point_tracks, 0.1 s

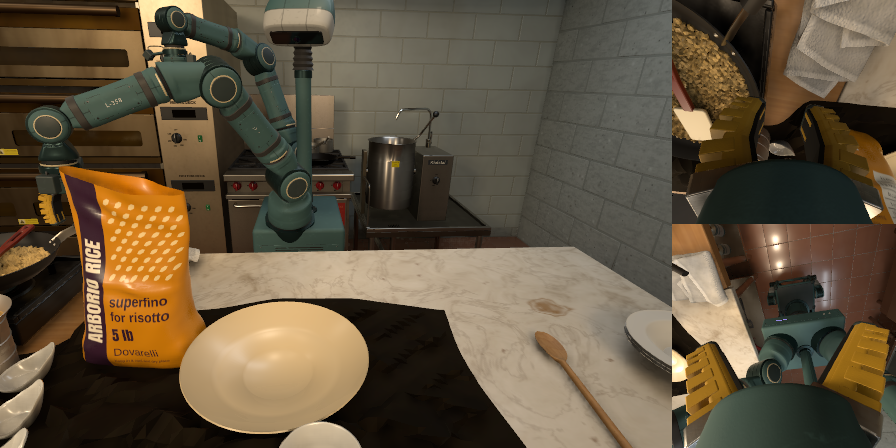R -483 -410 1150, -2 93 36, -8 -36 93, 87. L -570 -12 798, -5 93 35, 99 1 11, 37. Camera 490, 2 -93 -36
0: (173.8, 48.0, 1.106)
1: (173.6, 91.2, 1.100)
2: (184.4, 90.2, 1.199)
10: (58.2, 161.9, 0.756)
11: (84.1, 217.5, 0.801)
12: (55.9, 217.1, 0.795)

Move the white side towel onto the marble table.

0: (173.7, 48.0, 1.106)
1: (173.6, 91.3, 1.100)
2: (184.4, 90.2, 1.199)
10: (79.5, 174.9, 0.772)
11: (104.8, 228.3, 0.817)
12: (78.4, 228.4, 0.813)
